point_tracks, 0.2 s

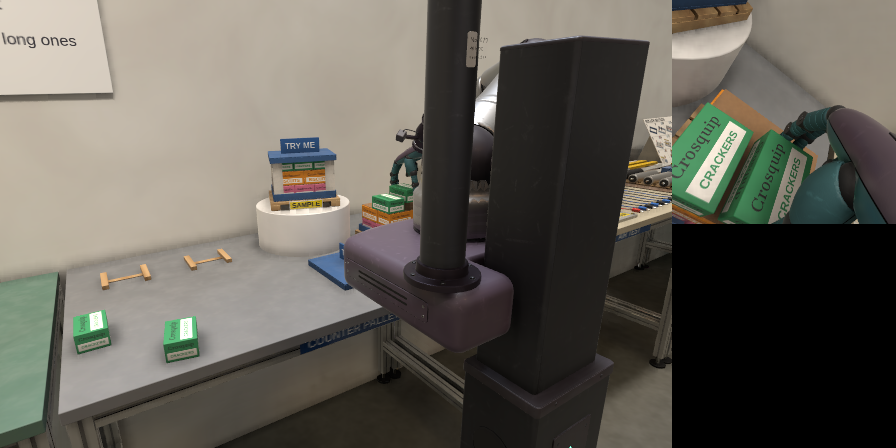R 214 -115 1312, 3 95 30, -50 -24 83, 82, tips 15 -3 125, 24 94 126, 6 94 126, -10 43 56, -22 42 51. Base. Camera 1275, -3 -96 -29
0: (404.5, 147.1, 1.277)
1: (414.5, 188.8, 1.270)
2: (393.8, 183.3, 1.355)
3: (0.015, -0.003, 0.125)
4: (0.024, 0.094, 0.126)
5: (0.006, 0.094, 0.126)
6: (-0.010, 0.043, 0.056)
7: (-0.022, 0.042, 0.051)
base: (0.000, 0.000, 0.000)

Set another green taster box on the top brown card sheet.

0: (404.7, 149.8, 1.279)
1: (413.1, 191.0, 1.279)
2: (395.3, 186.0, 1.352)
3: (0.015, 0.008, 0.126)
4: (0.024, 0.088, 0.126)
5: (0.006, 0.088, 0.125)
6: (-0.010, 0.044, 0.056)
7: (-0.021, 0.041, 0.051)
